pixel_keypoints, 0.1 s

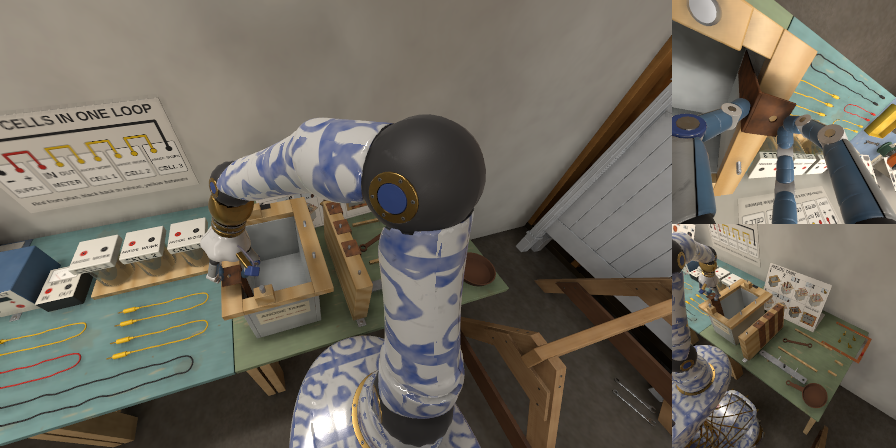R -253 109 608, -34 70 63, -91 -6 -42, 25, tips 0 -47 146, 6 4 146, -5 4 147. Base. Camera 773, 0 -67 -74

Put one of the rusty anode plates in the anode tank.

R389509519394563514376563520t500516497i483489488m517488487 B500500500
